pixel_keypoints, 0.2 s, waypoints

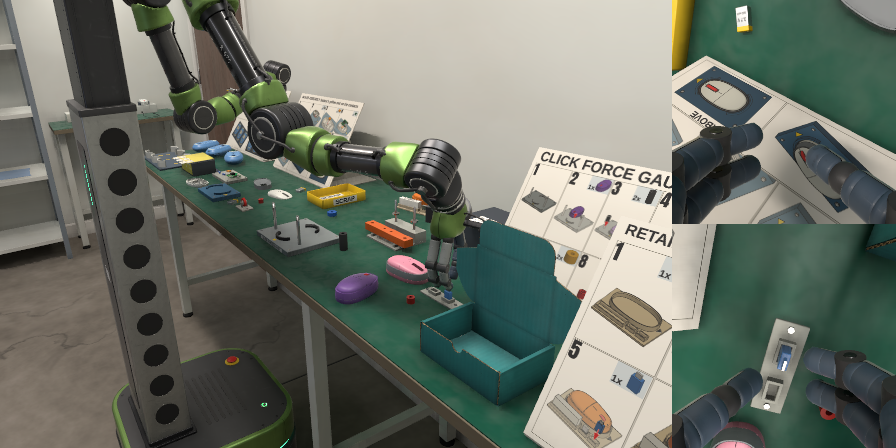R 209 97 996, 5 93 35, -60 31 -74, 27, tips 0 -23 146, 12 21 147, -12 21 147. L -156 -287 1858, 39 92 -1, -61 26 75, 28, tips 0 23 145, 12 -22 146, -12 -22 146. Base. Camera 505, -5 -94 -35

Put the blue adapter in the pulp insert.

R612504507617585508605602504t500500500i500500500m500500500 L441329500450381502459371498t500500500i500500500m500500500 B500500500
